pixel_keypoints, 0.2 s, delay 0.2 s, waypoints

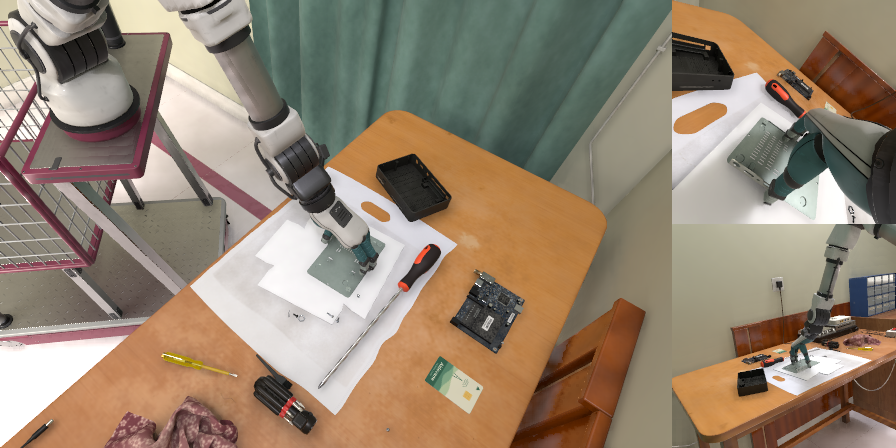R 18 49 796, -7 58 81, 86 45 -24, 84, tips 15 2 127, 20 95 127, 4 107 125, -12 103 122. Camera 692, 5 -59 -81

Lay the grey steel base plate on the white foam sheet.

R515476486483510489533551486t500485496i501511497m500500500r500505499
